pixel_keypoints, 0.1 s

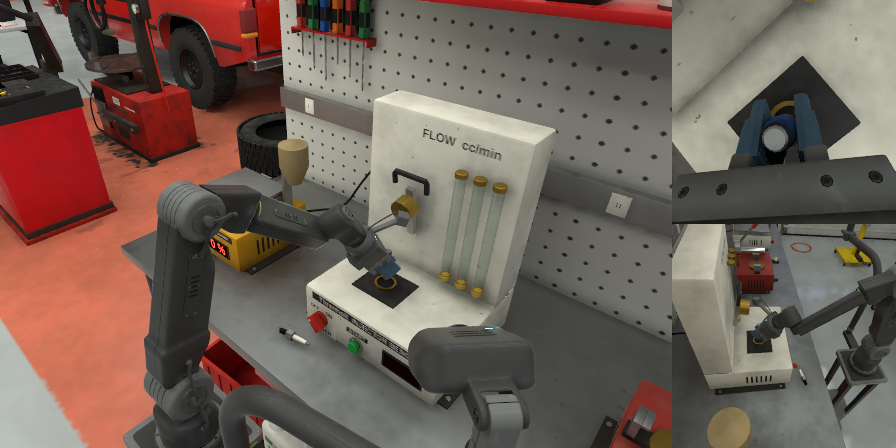R 117 94 1033, 62 55 56, 26 52 -81, 21. Camera 815, 0 -84 -54

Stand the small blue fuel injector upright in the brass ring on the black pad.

R519523504549561495552570512
